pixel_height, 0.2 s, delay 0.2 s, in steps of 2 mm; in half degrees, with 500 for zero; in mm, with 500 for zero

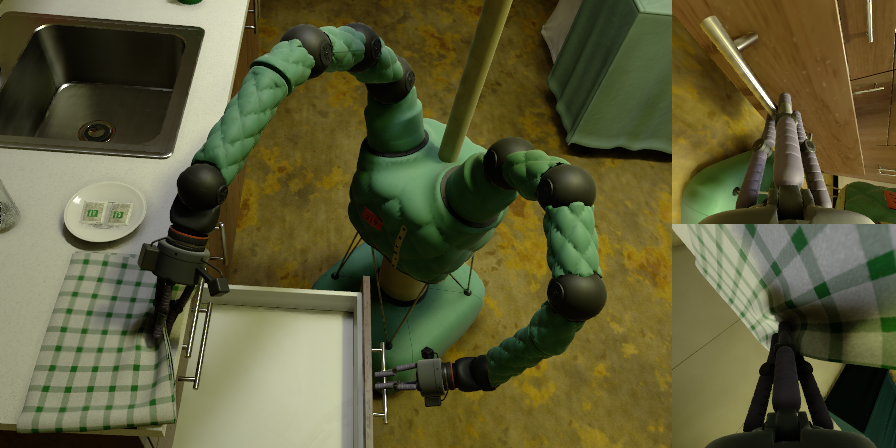R -214 888 467, -25 70 -67, 7 70 71, 9. L 216 1306 570, -94 34 2, -34 -94 0, 19. Camera 1822, 7 78 62, 100 -8 0

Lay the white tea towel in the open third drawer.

R186298502506501488491 L380382257500500499481
